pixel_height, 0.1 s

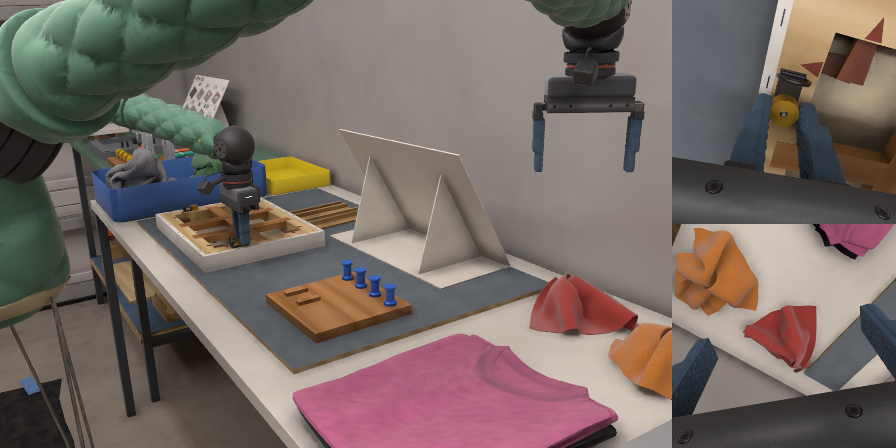R 340 208 901, 0 100 0, -98 0 19, 110. L -231 464 1394, 0 100 0, -51 0 86, 21. Base. Camera 530, -1 30 95, 100 4 0

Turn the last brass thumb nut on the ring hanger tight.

R582161322 L242236065500555499492
